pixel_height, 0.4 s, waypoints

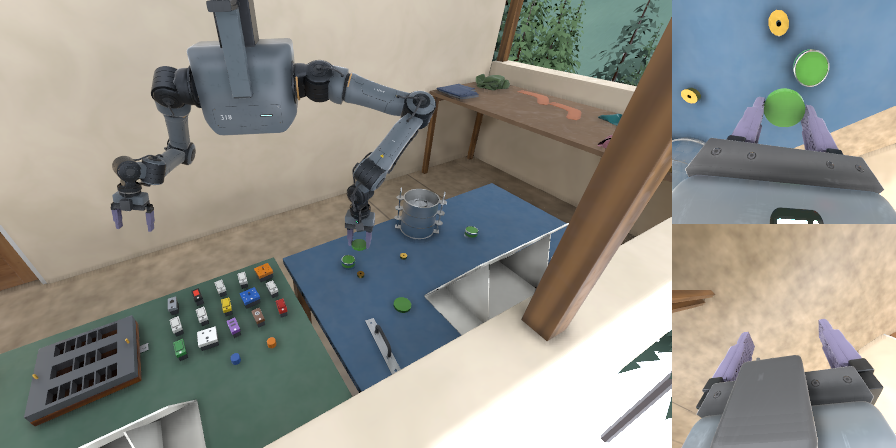R -722 686 923, -17 97 -18, -98 -18 -4, 94. L 64 766 904, 0 100 -1, -97 0 25, 53. Base. Camera 835, -2 60 80, 100 3 0

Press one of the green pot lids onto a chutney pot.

R134225150 L350240083500500500490 B500500500
